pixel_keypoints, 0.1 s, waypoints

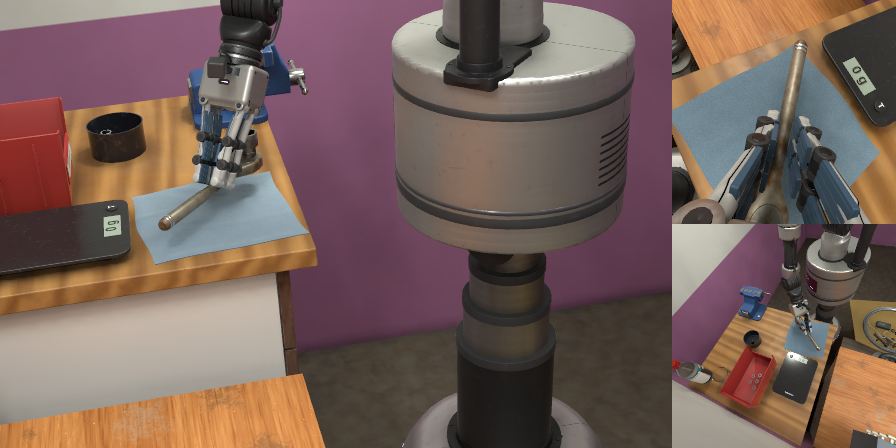R -175 -75 1546, -21 98 1, -88 -19 44, 17. Camera 731, -6 -88 -48

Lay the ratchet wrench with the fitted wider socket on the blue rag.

R396304501385427504374423499
